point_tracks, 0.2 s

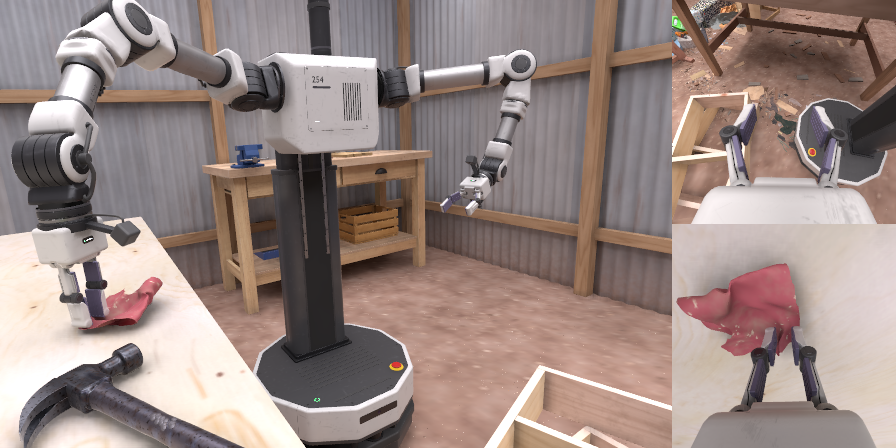R -358 127 586, 6 96 26, -20 26 -94, 19. L 344 -43 1155, -66 58 -47, -65 -13 75, 70. Camera 1035, -6 -97 -22
0: (69.3, 231.4, 0.555)
1: (98.8, 304.4, 0.605)
2: (77.7, 317.2, 0.568)
10: (476.0, 185.3, 1.212)
11: (441.9, 206.4, 1.189)
12: (469.4, 209.6, 1.121)

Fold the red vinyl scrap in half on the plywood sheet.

0: (69.2, 230.5, 0.555)
1: (98.8, 303.6, 0.605)
2: (77.7, 316.3, 0.567)
10: (476.0, 185.4, 1.212)
11: (441.9, 206.4, 1.189)
12: (469.3, 209.6, 1.121)
